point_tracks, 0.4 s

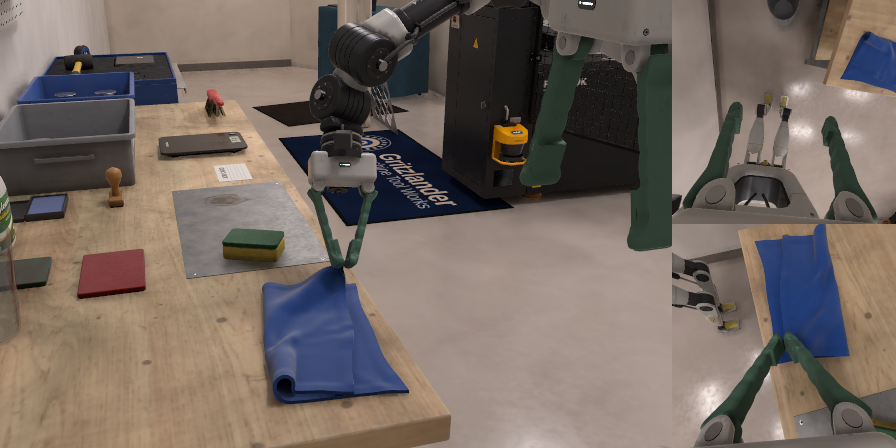R 12 53 1017, 2 98 -22, -98 -2 -18, 2. L 190 -19 512, 1 93 37, -27 -36 89, 124. Camera 490, -1 -93 -37
0: (341.3, 180.8, 1.043)
1: (350.1, 258.7, 1.019)
2: (335.9, 258.6, 1.015)
10: (613.0, 31.5, 0.467)
11: (538.2, 169.4, 0.576)
12: (655.8, 233.3, 0.447)

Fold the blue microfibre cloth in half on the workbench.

0: (341.2, 180.8, 1.043)
1: (349.6, 258.7, 1.019)
2: (336.4, 258.5, 1.015)
